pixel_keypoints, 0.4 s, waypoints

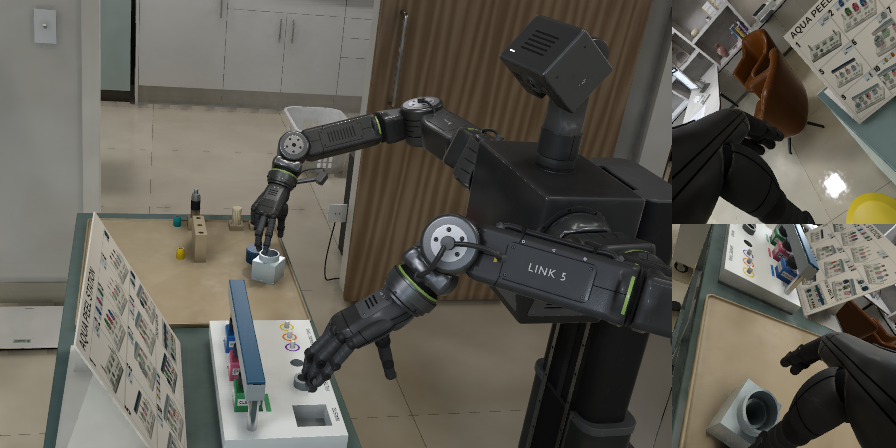R -137 34 1771, -11 92 38, -37 32 -87, 78, tips 12 -6 105, 20 85 106, 5 85 105, -8 34 55, -18 33 50. L 17 178 986, -11 91 39, 97 1 24, 81, tips 13 10 103, 18 -89 104, 3 -90 105, -11 -90 102, -24 -88 86. Base. Camera 836, 11 -91 -39

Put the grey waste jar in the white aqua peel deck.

R436470510441535508422558512t500501500m500500500r500500500l500500500 L526588500554719500472723500 B500500500
